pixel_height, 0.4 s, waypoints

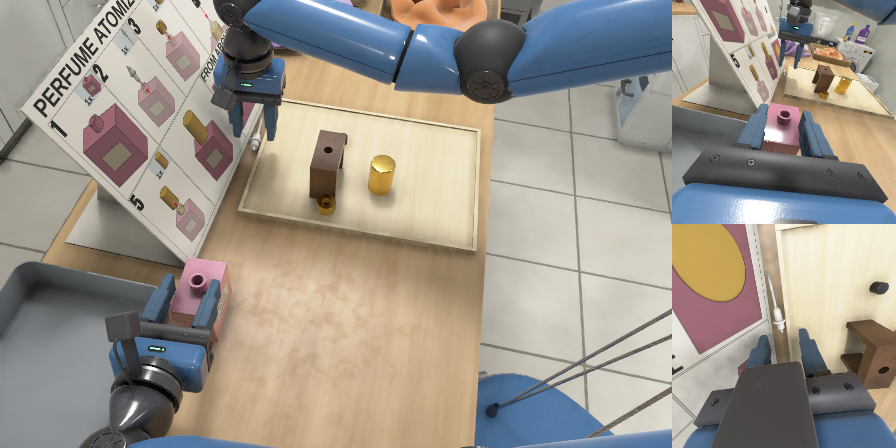R -96 646 665, 0 100 0, 99 0 -11, 42. L -144 611 349, 12 24 96, 99 0 -12, 45. Base. Camera 703, 4 80 60, 100 -5 0

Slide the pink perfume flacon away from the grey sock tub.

R254127057 L196277089500500500497 B500500500
